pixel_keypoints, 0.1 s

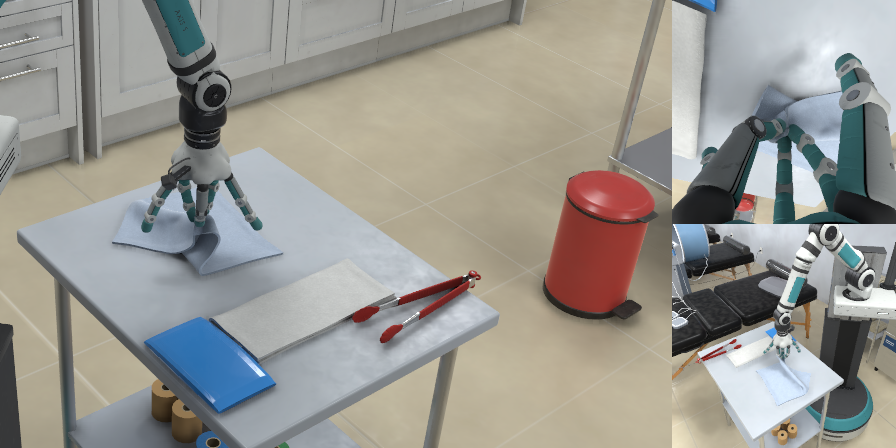R -236 -14 1934, -10 83 55, -16 -56 81, 3, tips 0 -9 147, 89 -29 145, 8 6 148, -4 8 146, -97 -31 142. Camera 1179, 9 -83 -55

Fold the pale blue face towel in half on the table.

R385400513382498509383479516t500528478i500500500m481479479r514479482l497499498
